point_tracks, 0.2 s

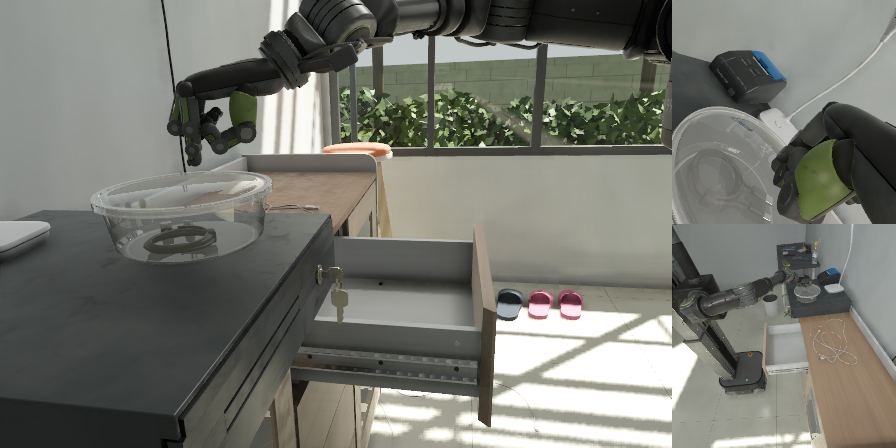R -150 -72 543, -29 93 20, -93 -24 -27, 0, tips 23 46 75, 21 53 110, 6 50 71, -12 47 64, -27 43 58. Camera 409, -4 -96 -29
0: (224.3, 44.6, 0.518)
1: (205.8, 158.8, 0.545)
2: (187.1, 153.8, 0.540)
3: (0.023, 0.046, 0.075)
4: (0.021, 0.053, 0.110)
5: (0.006, 0.050, 0.071)
6: (-0.012, 0.047, 0.064)
7: (-0.027, 0.043, 0.058)

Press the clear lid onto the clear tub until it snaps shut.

0: (216.3, 55.1, 0.520)
1: (197.9, 168.4, 0.547)
2: (179.2, 163.4, 0.541)
4: (0.021, 0.052, 0.110)
6: (-0.012, 0.046, 0.064)
7: (-0.027, 0.043, 0.059)
